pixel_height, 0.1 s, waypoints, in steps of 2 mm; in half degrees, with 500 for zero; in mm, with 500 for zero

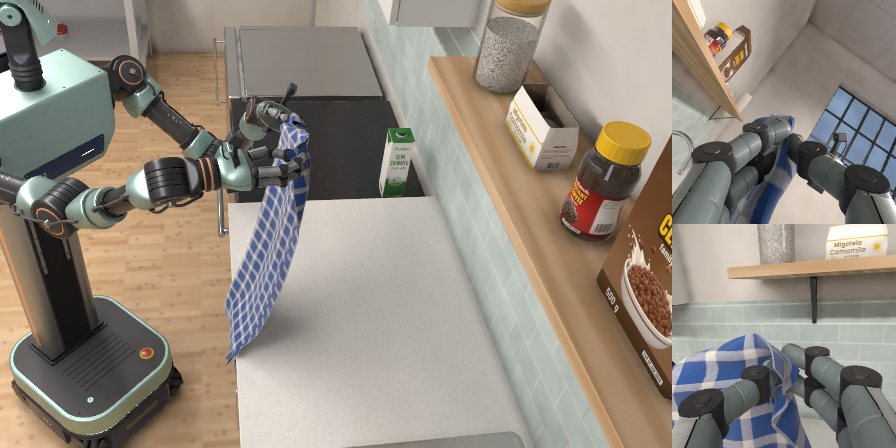R -5 748 966, 94 0 35, 35 0 -94, 0, tips 0 -8 146, 12 6 148, -12 5 147. L -27 781 1139, 28 -50 -82, -86 -51 1, 0, tips 0 7 146, 12 -3 148, -12 -4 146. Camera 2194, 6 68 73, 100 -9 0

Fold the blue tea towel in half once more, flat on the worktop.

R300159724500503500500t500519490i500484493m500485493 L291118708500499500500t500482491i500516492m500511494
